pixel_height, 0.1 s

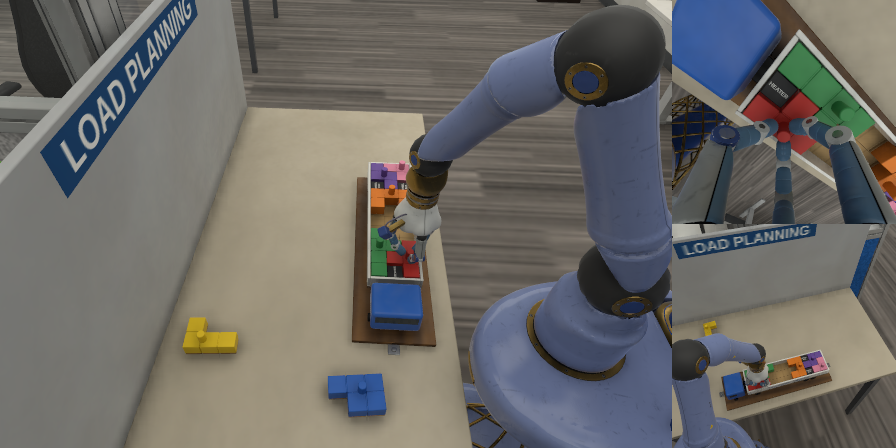R 162 704 594, -2 100 -2, -14 2 99, 17, tips 0 -16 146, 14 7 146, -15 8 145. Base. Camera 803, 1 72 69, 100 -1 0

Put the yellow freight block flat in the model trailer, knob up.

R408247113500499500511t500494501i506504501m495503501
